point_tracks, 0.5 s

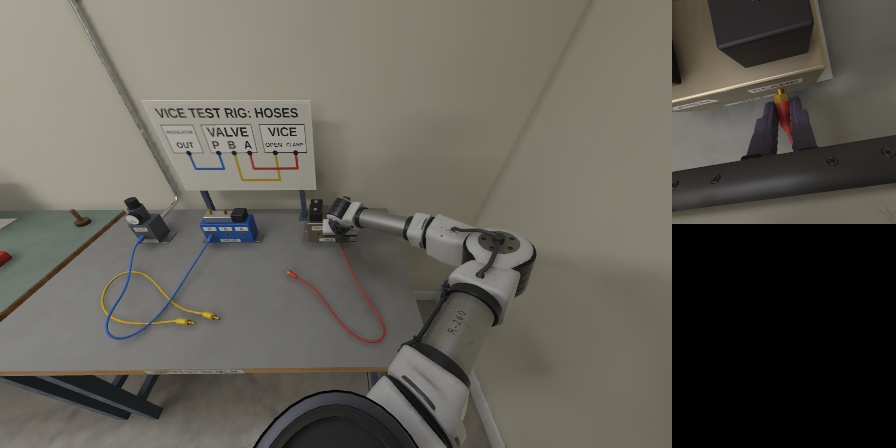R 14 47 823, 0 35 94, 100 -1 0, 14. Base. Head 0 40. Camera 623, 0 -76 -64
0: (339.3, 224.5, 0.710)
1: (334.1, 235.8, 0.823)
2: (343.4, 235.7, 0.823)
base: (0.000, 0.000, 0.000)
head: (-0.001, 0.700)

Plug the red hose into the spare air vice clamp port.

0: (339.3, 221.6, 0.723)
1: (335.9, 232.9, 0.836)
2: (341.4, 232.9, 0.836)
